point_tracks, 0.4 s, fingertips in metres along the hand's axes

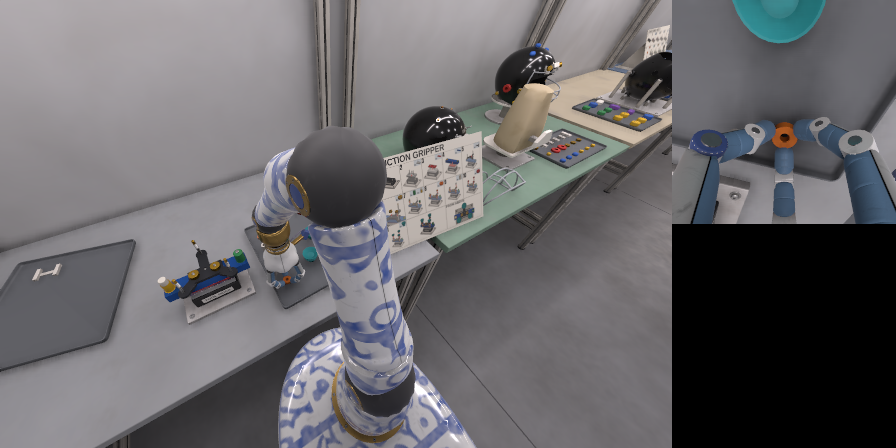R -143 156 719, 0 69 73, 34 68 -64, 19, tips 0 -18 147, 16 9 146, -15 9 147. Base. Head -30 47. Camera 657, 0 -68 -73
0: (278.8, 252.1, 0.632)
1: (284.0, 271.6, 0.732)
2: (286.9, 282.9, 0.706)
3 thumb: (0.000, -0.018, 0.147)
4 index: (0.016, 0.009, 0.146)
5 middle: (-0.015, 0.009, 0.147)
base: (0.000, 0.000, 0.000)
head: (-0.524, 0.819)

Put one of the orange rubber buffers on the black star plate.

0: (271.4, 238.0, 0.585)
1: (278.9, 263.1, 0.681)
2: (280.7, 270.1, 0.665)
3 thumb: (0.000, -0.010, 0.142)
4 index: (0.005, 0.003, 0.141)
5 middle: (-0.004, 0.002, 0.140)
